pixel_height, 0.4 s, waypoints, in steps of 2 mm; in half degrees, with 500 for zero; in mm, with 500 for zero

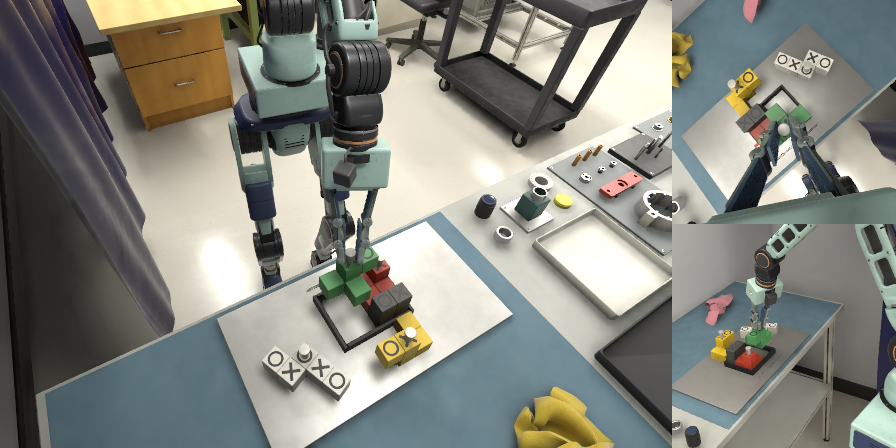R 46 520 380, 2 94 -35, -100 0 -6, 17. Camera 1546, 3 77 64, 100 -4 0

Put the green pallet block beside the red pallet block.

R348258499500500500484
